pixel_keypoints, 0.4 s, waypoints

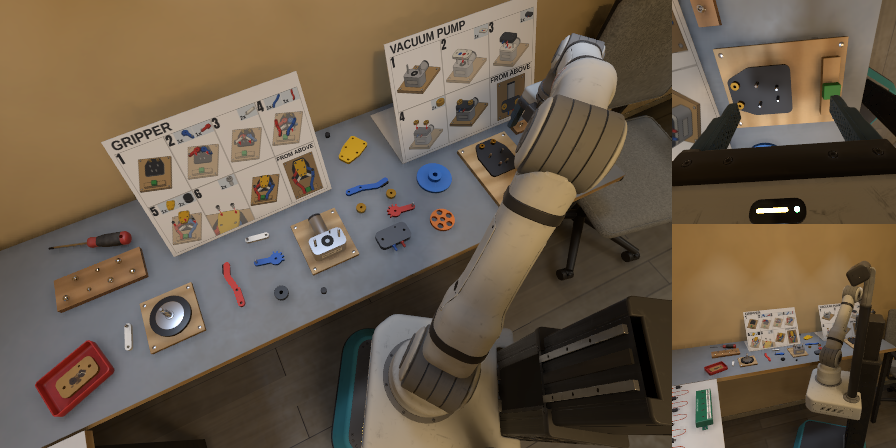R 451 -202 916, 2 47 88, 42 79 -44, 99. Base. Camera 1651, -3 -47 -88

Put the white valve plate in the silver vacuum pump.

R761288552719320545750370547 B500500500
